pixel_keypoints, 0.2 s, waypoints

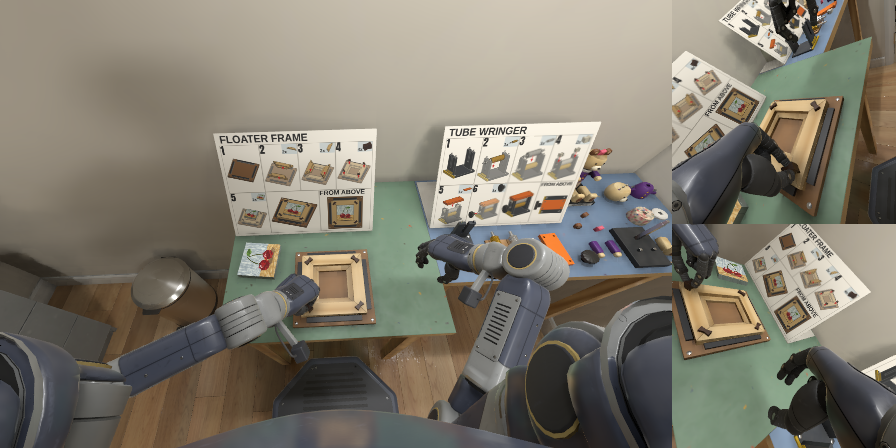R 230 110 635, 0 55 84, -61 -66 44, 38, tips 15 20 124, 24 73 125, 7 73 125, -10 40 66, -21 39 59. L -69 200 652, 1 53 85, -63 66 -40, 0, tips 15 -38 125, 16 -56 126, 7 -44 64, -10 -42 57, -22 -41 52. Base. Camera 709, 0 -55 -84

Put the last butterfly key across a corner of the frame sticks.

R613531500t500500500i500500500m500501500r500500500l500500500 L465597501468625501474615501t501491497i501509497m500500500r500501501l500500500 B500500500
